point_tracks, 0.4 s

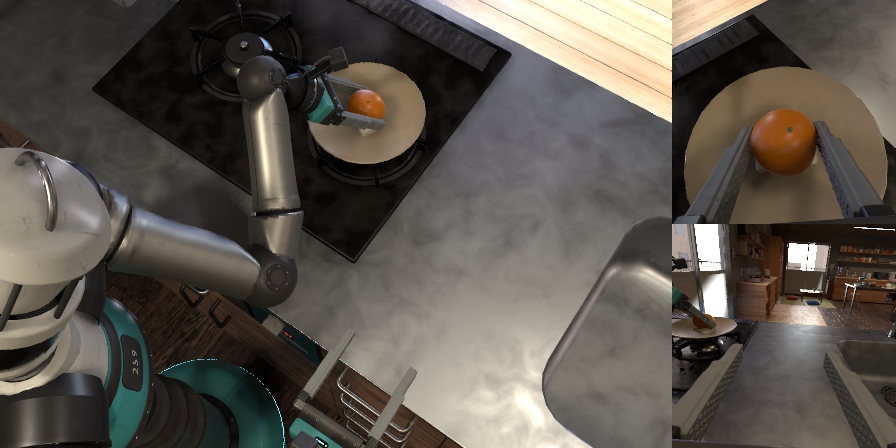R 52 169 890, 55 -75 37, 84 50 -23, 80. L 53 -189 1148, 68 4 73, 37 85 -39, 58. Camera 1917, -5 -40 -92
0: (323.7, 439.0, 0.845)
1: (343.3, 335.8, 0.901)
2: (410.5, 378.9, 0.879)
10: (315.7, 94.0, 1.060)
11: (376.7, 125.6, 1.133)
12: (358.4, 88.3, 1.163)

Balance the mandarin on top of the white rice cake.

10: (315.8, 93.8, 1.060)
11: (379.4, 131.0, 1.129)
12: (355.9, 83.1, 1.167)
